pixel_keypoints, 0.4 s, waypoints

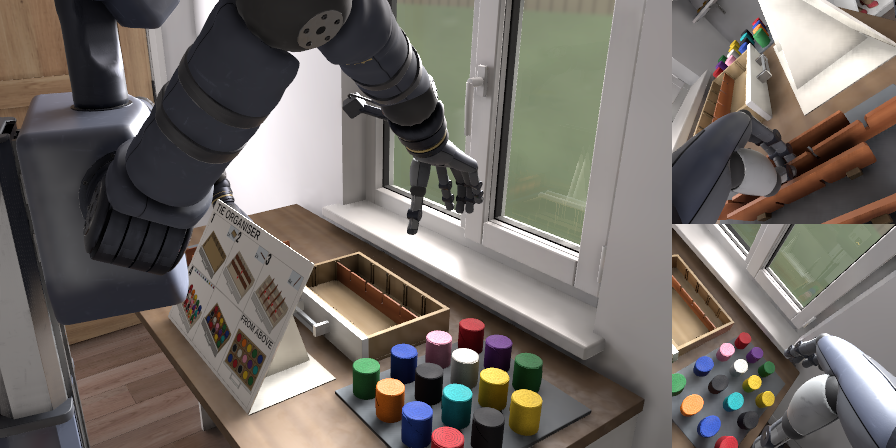R 147 -14 939, 1 93 38, 63 -30 71, 96, tips 15 -12 123, 21 106 124, 4 106 125, -13 107 122, -28 104 102. L -265 83 1640, 8 95 29, -58 -19 79, 0, tips 15 -41 124, 23 -53 125, 7 -54 124, -10 -40 60, -21 -40 54. Camera 753, -2 -93 -38

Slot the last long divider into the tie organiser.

R600368501 L393474498397539498400542498t506461476i496520490m497518489r500499497l500499497
